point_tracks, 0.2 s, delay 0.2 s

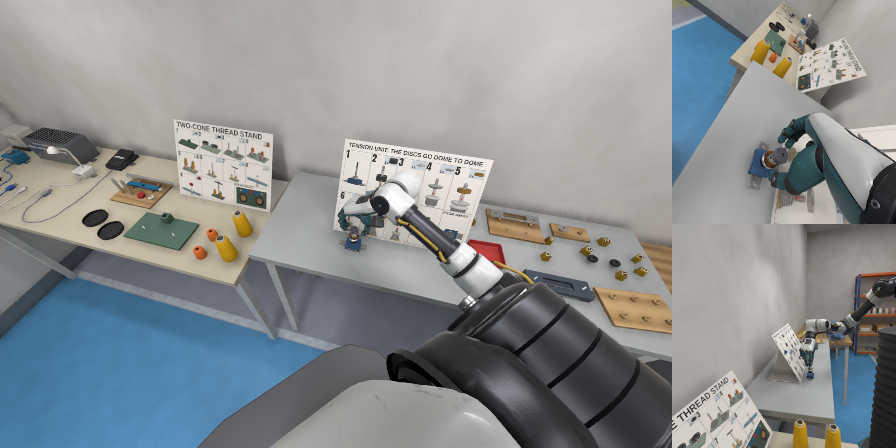R 57 15 767, 1 64 77, -89 -35 30, 43, tips 15 18 124, 24 76 126, 6 76 125, -10 40 66, -21 39 60. Base. Head -32 50. Camera 688, 0 -64 -77
0: (356.1, 199.8, 0.675)
1: (363.4, 231.6, 0.758)
2: (344.5, 224.3, 0.776)
3: (0.015, 0.018, 0.124)
4: (0.024, 0.076, 0.126)
5: (0.006, 0.076, 0.125)
6: (-0.010, 0.040, 0.066)
7: (-0.021, 0.039, 0.060)
base: (0.000, 0.000, 0.000)
head: (-0.560, 0.873)

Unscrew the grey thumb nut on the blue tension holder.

0: (356.0, 200.1, 0.675)
1: (358.8, 235.5, 0.749)
2: (348.6, 221.1, 0.785)
